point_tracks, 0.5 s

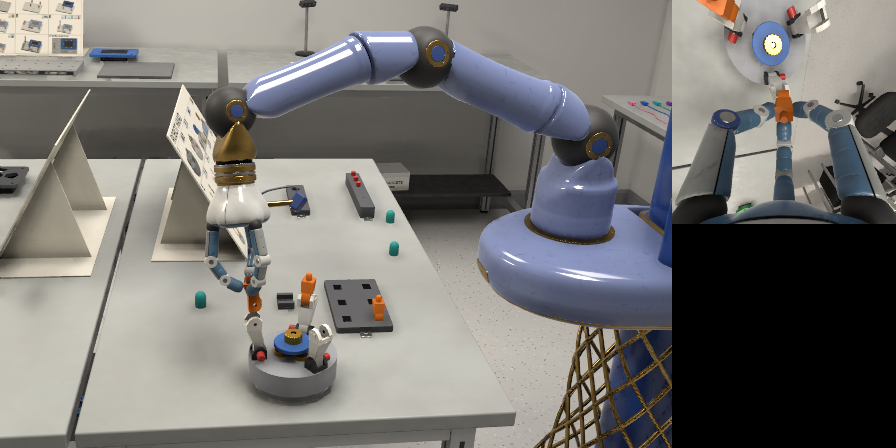R -135 89 1157, 7 99 12, -29 13 -95, 14, tips 0 -18 146, 16 8 146, -8 5 142. Base. Camera 1526, 4 -92 -39
0: (236.7, 202.4, 1.143)
1: (247.8, 281.3, 1.173)
2: (238.6, 286.0, 1.141)
3: (0.000, -0.018, 0.146)
4: (0.016, 0.008, 0.146)
5: (-0.008, 0.005, 0.142)
base: (0.000, 0.000, 0.000)

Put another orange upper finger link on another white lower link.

0: (236.4, 206.2, 1.147)
1: (245.4, 285.9, 1.170)
2: (239.9, 288.7, 1.151)
3: (0.000, -0.010, 0.143)
4: (0.008, -0.002, 0.141)
5: (-0.008, 0.004, 0.141)
